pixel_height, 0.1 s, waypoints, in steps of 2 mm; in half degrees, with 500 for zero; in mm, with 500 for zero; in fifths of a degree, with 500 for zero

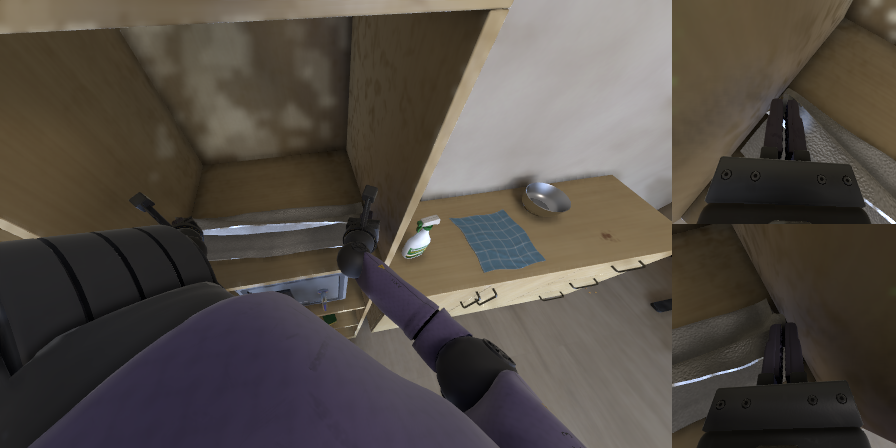R 77 440 332, 24 42 87, 97 -12 -21, 3. L -375 441 308, -60 44 67, 75 1 66, 3. Head 35 55. Camera 1749, 0 82 57, 100 0 0

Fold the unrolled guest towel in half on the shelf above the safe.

R366224643492501502497 L182233643491500492497 E502500
